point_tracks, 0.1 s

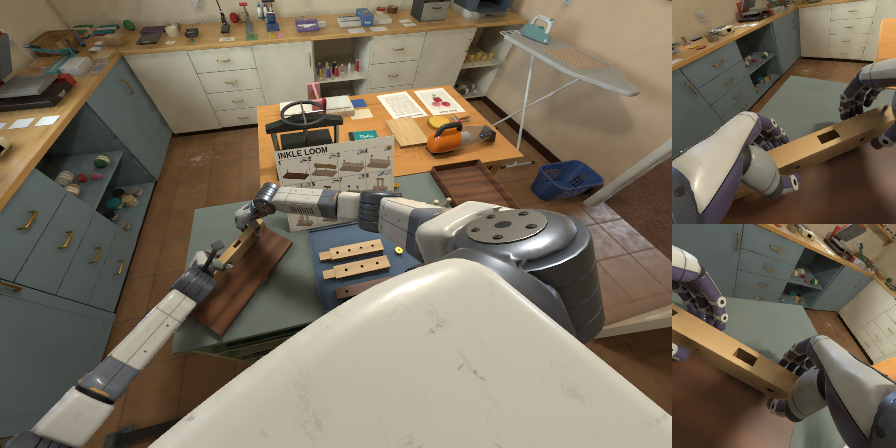R -305 28 817, -7 68 73, -88 -38 27, 47, tips 15 16 125, 21 77 126, 4 77 125, -13 78 122, -28 80 110. L -371 125 750, 22 19 96, 86 43 -29, 46, tips 15 -16 124, 21 -77 125, 4 -77 125, -13 -78 121, -28 -80 109. Base. Camera 1609, 0 -56 -83
0: (242.3, 206.3, 0.729)
1: (257.3, 234.6, 0.808)
2: (242.8, 227.3, 0.826)
3: (0.015, 0.016, 0.125)
4: (0.021, 0.077, 0.126)
5: (0.004, 0.077, 0.125)
6: (-0.013, 0.078, 0.122)
7: (-0.028, 0.080, 0.110)
10: (192.3, 259.7, 0.635)
11: (229.6, 265.9, 0.740)
12: (215.2, 256.3, 0.759)
13: (0.015, -0.016, 0.124)
14: (0.021, -0.077, 0.125)
15: (0.004, -0.077, 0.125)
16: (-0.013, -0.078, 0.121)
17: (-0.028, -0.080, 0.109)
base: (0.000, 0.000, 0.000)

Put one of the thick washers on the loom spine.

0: (240.7, 203.4, 0.717)
1: (256.1, 232.3, 0.795)
2: (241.3, 225.0, 0.813)
3: (0.015, 0.015, 0.125)
4: (0.021, 0.078, 0.126)
5: (0.004, 0.078, 0.125)
10: (186.9, 256.7, 0.615)
11: (226.1, 263.2, 0.721)
12: (211.4, 253.4, 0.740)
15: (0.004, -0.078, 0.125)
16: (-0.013, -0.077, 0.121)
17: (-0.028, -0.080, 0.110)
